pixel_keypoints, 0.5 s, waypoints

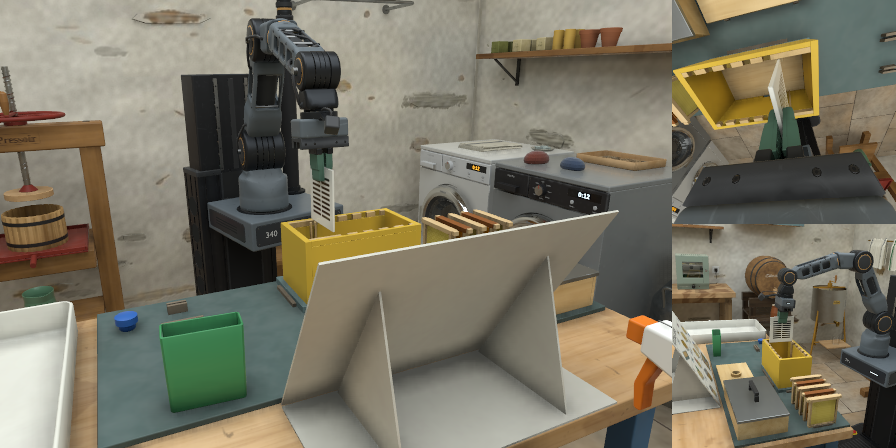R -27 -95 958, 4 97 23, -91 13 -40, 3. Base. Camera 441, -1 -96 -29

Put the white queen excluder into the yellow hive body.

R483378519489470517481472520
